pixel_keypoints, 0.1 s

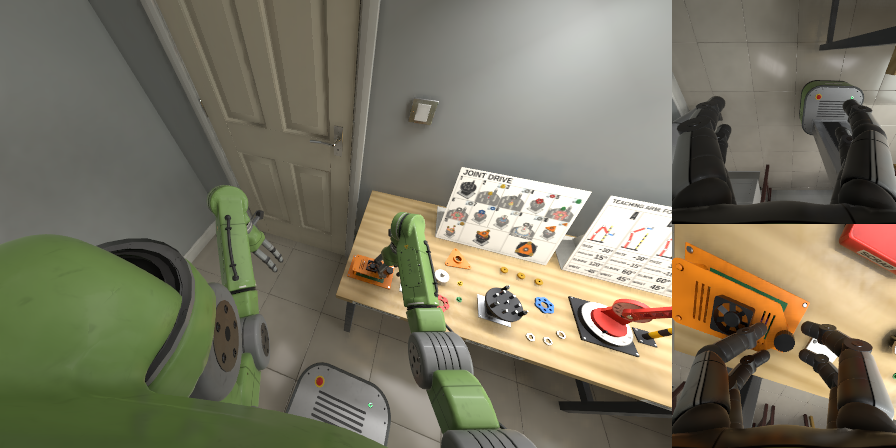R 196 166 808, 0 62 78, 99 -9 8, 37, tips 19 -26 147, 18 27 146, -18 26 146, -18 -26 146. L -254 106 722, 0 62 78, 94 28 -22, 126, tips 18 74 147, 18 -74 147, -18 -74 147, -18 74 147. Base. Camera 798, 0 -62 -79

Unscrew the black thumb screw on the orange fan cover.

R560541502547567502559566501t500500500i500499500m500501500r500500500 L409515500 B500500500
